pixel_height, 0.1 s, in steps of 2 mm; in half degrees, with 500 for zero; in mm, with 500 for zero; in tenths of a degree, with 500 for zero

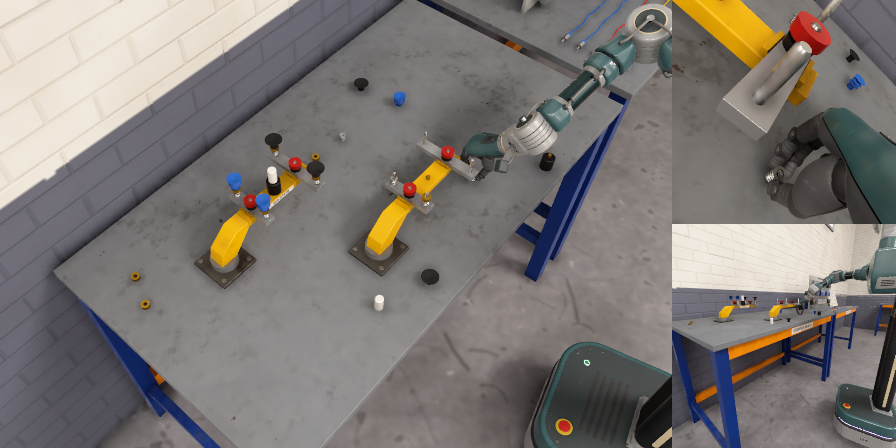R 315 1273 1048, 0 100 0, -80 0 60, 7, tips 15 36 124, 24 59 126, 7 57 125, -10 40 63, -21 40 56. Base. Camera 2155, -1 82 58, 100 2 0

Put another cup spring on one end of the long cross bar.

R475167454500496500493t501510497i499495498m500496498r500500498l500500498 B500500500
